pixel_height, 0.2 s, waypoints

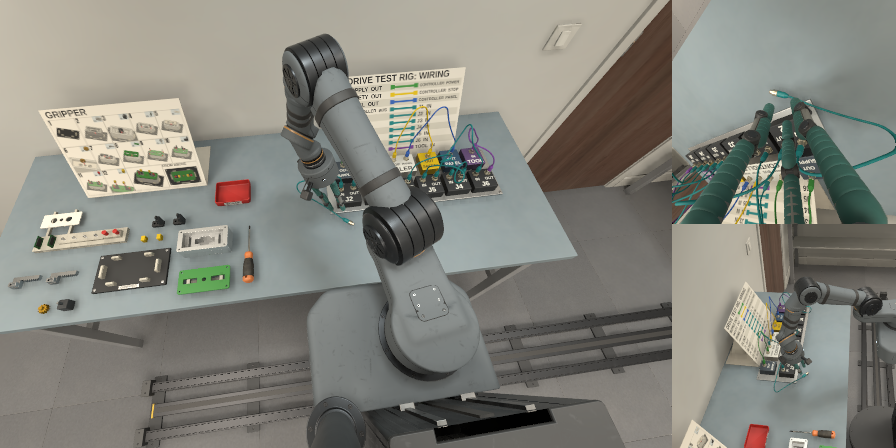R 3 809 503, 30 95 -10, -90 25 -35, 31. Base. Head -8 62. Camera 908, 0 88 47, 100 0 0

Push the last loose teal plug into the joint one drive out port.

R336208073492491479500 B500500500 E499500
